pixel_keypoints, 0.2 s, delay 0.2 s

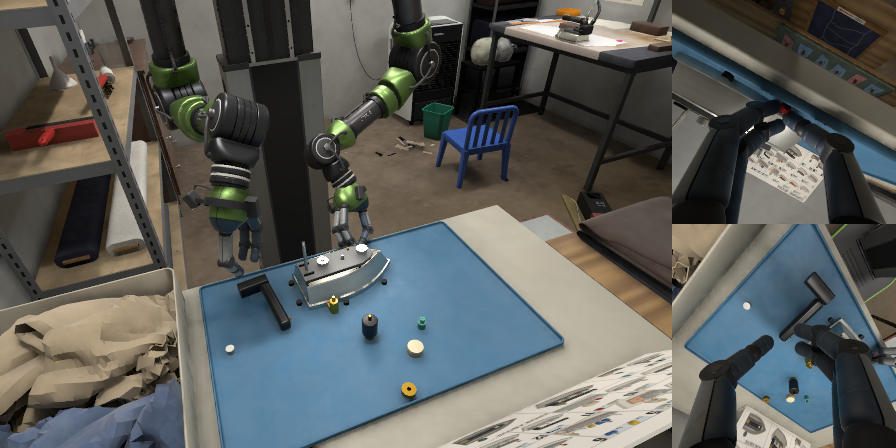R -160 64 704, 3 81 59, 25 -58 78, 22, tips 0 -20 146, 12 19 147, -12 19 147. L 46 50 936, 9 96 -26, 84 7 54, 0, tips 0 7 145, 12 -12 147, -12 -5 146. Base. Camera 1419, -4 -81 -59

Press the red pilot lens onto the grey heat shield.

R394467500t500500500i500500500m500499500 L523456501531529501524529501t500497499i500506498m500500500 B500500500
